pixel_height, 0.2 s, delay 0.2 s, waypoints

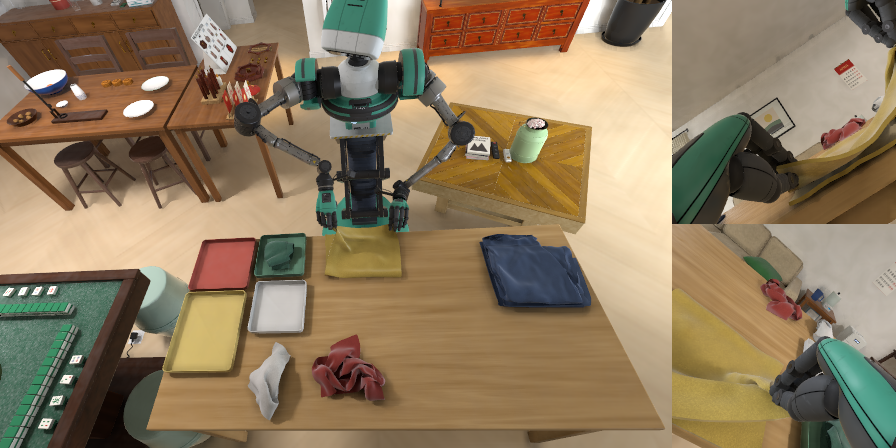R -104 993 766, 1 97 -26, 2 -26 -97, 0, tips 16 45 124, 22 48 125, 4 52 127, -13 47 122, -28 49 110. L 129 1069 794, -19 47 -86, 10 88 46, 0, tips 15 -36 126, 23 -50 126, 3 -52 126, -12 -47 122, -28 -49 109. Base. Camera 1108, -7 79 61, 100 9 0

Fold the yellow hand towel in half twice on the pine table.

R332224115t502521490i498490495m501489494r500500500l500500500 L391226037500500500499t503475490i496514494m501506497r500499500l500500500 B500500500
